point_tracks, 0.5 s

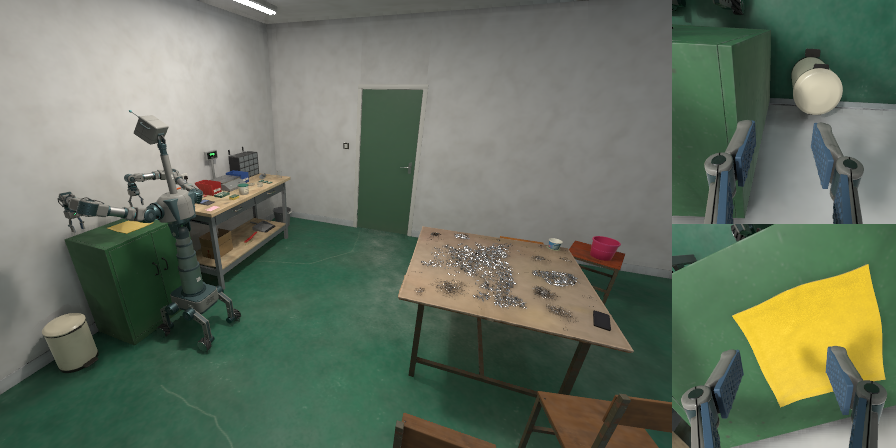R -1614 -156 2517, -1 92 40, -66 29 -69, 67. L -1731 31 2081, 0 92 40, -36 37 -86, 46. Base. Camera 1958, 1 -92 -39
0: (132.4, 189.6, 2.470)
1: (142.0, 202.5, 2.547)
2: (130.1, 205.2, 2.487)
10: (71.0, 210.9, 2.033)
11: (71.6, 229.5, 2.053)
12: (82.2, 225.7, 2.109)
base: (0.000, 0.000, 0.000)

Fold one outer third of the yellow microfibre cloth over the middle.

0: (141.0, 195.2, 2.547)
1: (147.8, 208.7, 2.599)
2: (140.8, 209.0, 2.590)
10: (71.1, 210.8, 2.034)
11: (73.1, 228.9, 2.060)
12: (81.0, 226.1, 2.103)
